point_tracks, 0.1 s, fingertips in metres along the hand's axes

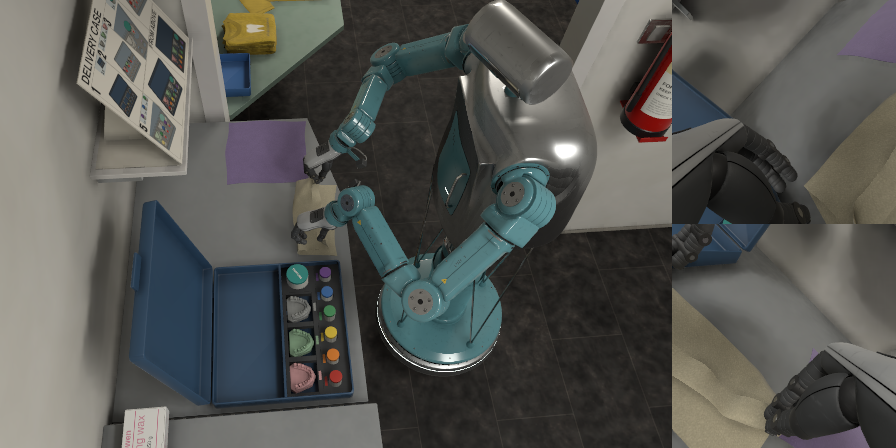R -51 -129 1731, -4 54 84, -99 7 -9, 0, tips 14 41 126, 22 47 125, 4 49 127. L -64 35 1607, -4 54 84, 100 2 3, 25, tips 15 -26 125, 22 -67 126, 4 -66 126. Base. Camera 1454, 4 -54 -84
0: (317.3, 150.6, 1.630)
1: (320.3, 177.3, 1.732)
2: (313.3, 177.8, 1.730)
3 thumb: (0.014, 0.041, 0.126)
4 index: (0.022, 0.047, 0.125)
5 middle: (0.004, 0.049, 0.127)
10: (310.9, 211.0, 1.506)
11: (319.4, 236.5, 1.608)
12: (302.2, 236.1, 1.606)
13 thumb: (0.015, -0.026, 0.125)
14 index: (0.022, -0.067, 0.126)
15 middle: (0.004, -0.066, 0.126)
base: (0.000, 0.000, 0.000)

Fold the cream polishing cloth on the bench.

0: (319.5, 153.9, 1.641)
1: (322.4, 180.3, 1.743)
2: (315.4, 180.8, 1.741)
3 thumb: (0.016, 0.055, 0.121)
4 index: (0.020, 0.041, 0.122)
5 middle: (0.005, 0.044, 0.124)
10: (307.6, 211.3, 1.514)
11: (318.0, 236.8, 1.615)
12: (297.3, 236.2, 1.614)
13 thumb: (0.015, -0.022, 0.125)
14 index: (0.021, -0.072, 0.125)
15 middle: (0.004, -0.071, 0.125)
